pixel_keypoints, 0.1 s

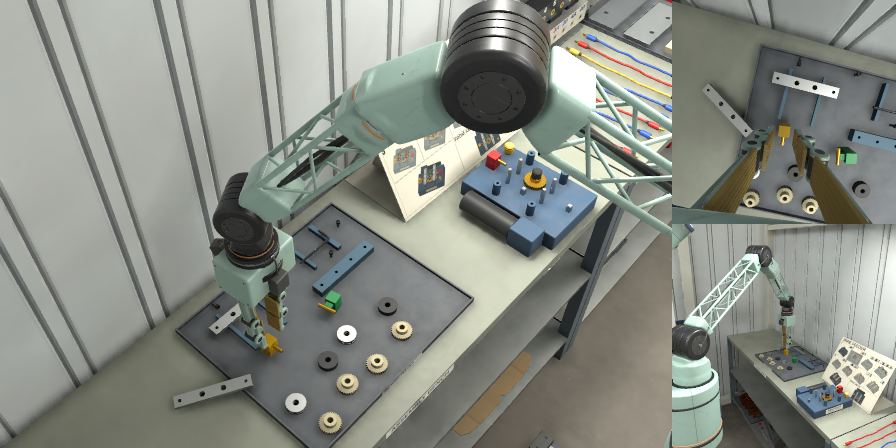R -131 195 1464, 3 65 76, 60 -62 51, 36. Base. Camera 2099, -3 -65 -76

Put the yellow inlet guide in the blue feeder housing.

R424601505421671505440641505 B500500500
